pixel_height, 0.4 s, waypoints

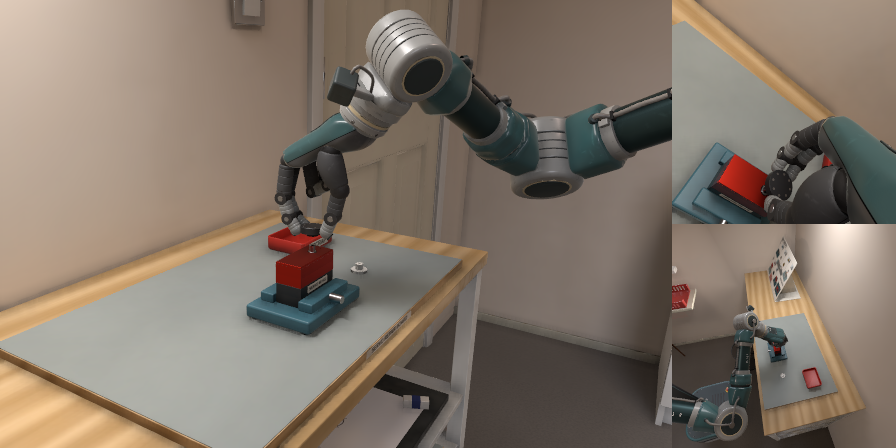R -23 204 641, 0 100 -1, -86 0 51, 21, tips 15 29 124, 23 65 125, 5 65 125, -10 43 56, -22 42 51. Base. Camera 318, 1 30 95, 100 -2 0

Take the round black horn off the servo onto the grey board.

R277224122500500500485t503528489i498486495m500486494r499501500l501499500
